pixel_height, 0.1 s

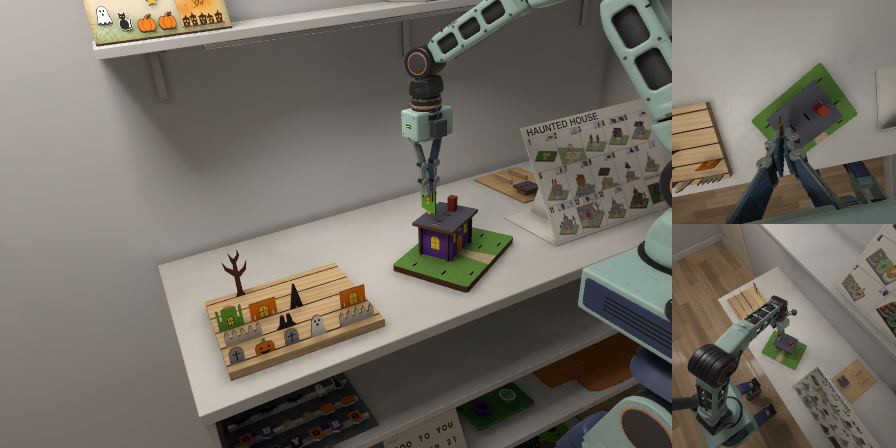R 168 457 1085, 0 100 0, 89 0 45, 3. Base. Camera 650, -4 44 90, 100 10 0

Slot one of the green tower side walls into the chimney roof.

R437182194500482500497 B500500500
